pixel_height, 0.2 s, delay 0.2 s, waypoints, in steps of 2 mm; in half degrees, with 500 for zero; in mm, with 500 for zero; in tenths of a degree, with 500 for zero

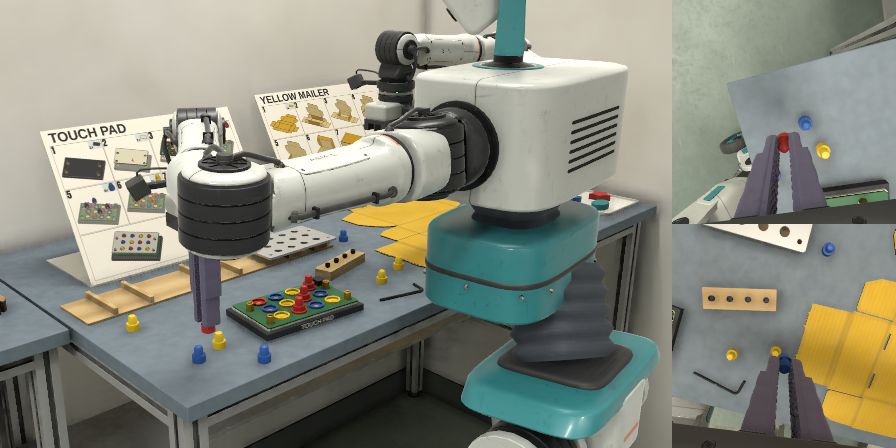R 109 378 1412, 0 100 1, 63 -1 77, 12. L -180 448 989, 0 100 0, -61 0 79, 12. Base. Camera 1354, 0 30 95, 100 0 0

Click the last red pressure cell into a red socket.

R393187488500500500488 L217302454501500500488 B500500500
